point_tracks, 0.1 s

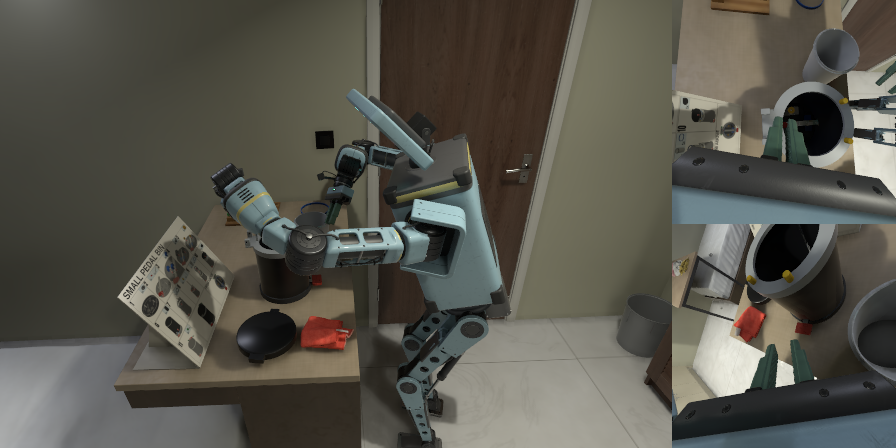R -20 -11 1366, -32 93 -17, -49 -1 87, 20. L -266 -17 1256, 14 50 85, 98 6 -20, 7. Base. Camera 1773, -5 -87 -50
0: (340.3, 188.0, 1.386)
1: (332.0, 219.8, 1.349)
2: (326.6, 219.7, 1.383)
10: (238.4, 196.7, 1.153)
11: (255.6, 217.8, 1.253)
12: (247.8, 217.3, 1.258)
base: (0.000, 0.000, 0.000)

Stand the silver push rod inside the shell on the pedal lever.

0: (340.4, 188.0, 1.386)
1: (332.0, 219.8, 1.349)
2: (326.6, 219.8, 1.383)
10: (239.7, 202.7, 1.163)
11: (255.6, 223.2, 1.263)
12: (249.8, 222.8, 1.267)
